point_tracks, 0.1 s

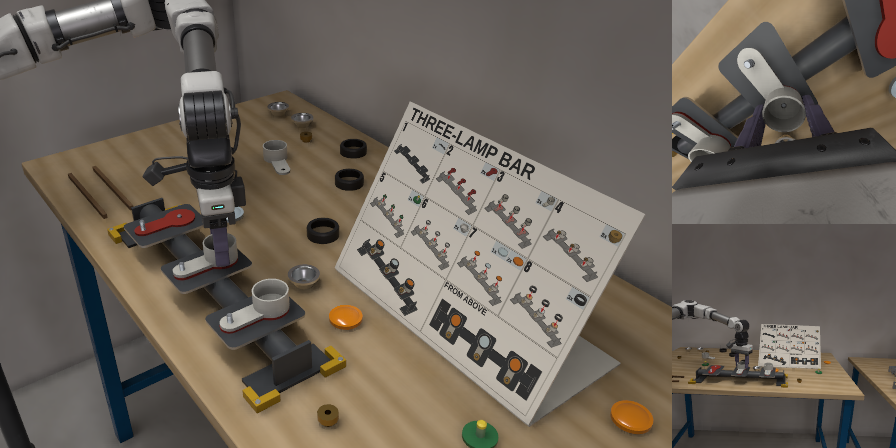R -182 37 1114, 1 84 54, -26 -52 81, 51. Base. Camera 711, -1 -84 -54
0: (211.2, 179.4, 1.049)
1: (221.8, 259.2, 1.085)
2: (216.2, 234.2, 1.143)
base: (0.000, 0.000, 0.000)

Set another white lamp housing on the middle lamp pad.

0: (211.5, 179.9, 1.049)
1: (222.5, 262.8, 1.078)
2: (215.6, 231.9, 1.150)
